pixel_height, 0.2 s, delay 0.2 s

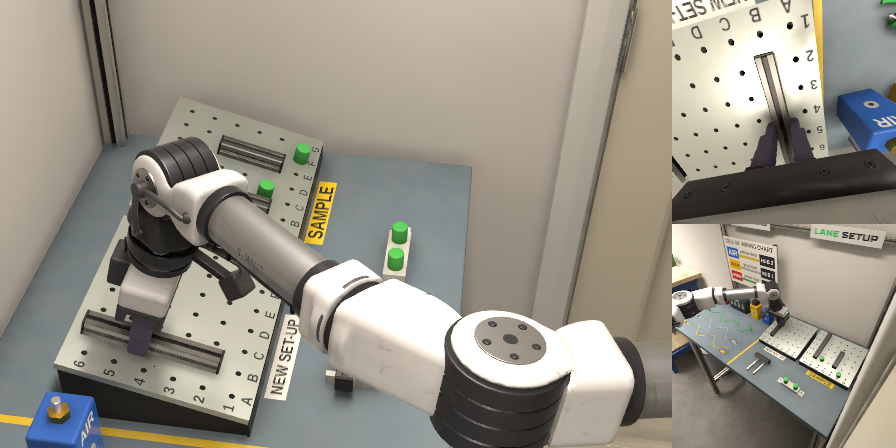R -198 803 769, -25 97 4, -15 0 -99, 19. Camera 882, 1 64 76, 100 -1 0

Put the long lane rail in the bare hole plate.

R141336076500500500513
